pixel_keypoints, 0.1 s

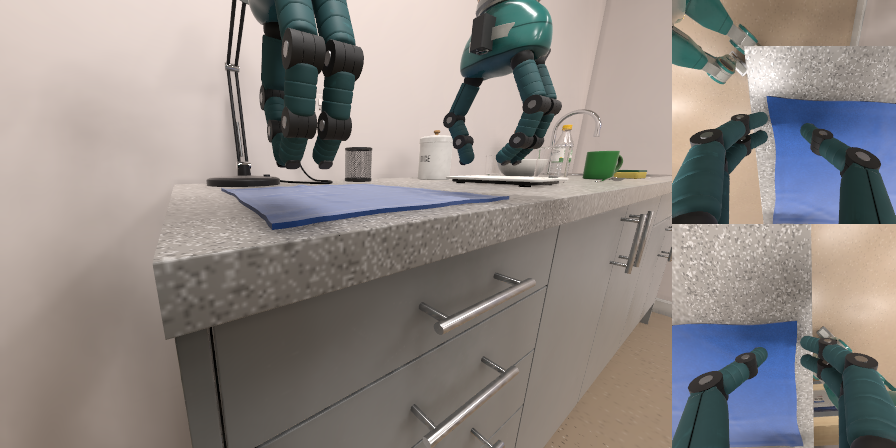R 187 -90 308, 0 97 23, 48 20 -85, 36, tips 0 -27 146, 12 26 147, -12 26 147. L -31 -59 186, 0 97 22, -47 -20 86, 36, tips 0 27 145, 12 -26 147, -12 -26 147. Camera 951, 0 -98 -22

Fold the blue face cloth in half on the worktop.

R660263525625421527672422518t500500500i500500500m500500500 L452156518447433522474439505t500499500i500500500m500500500
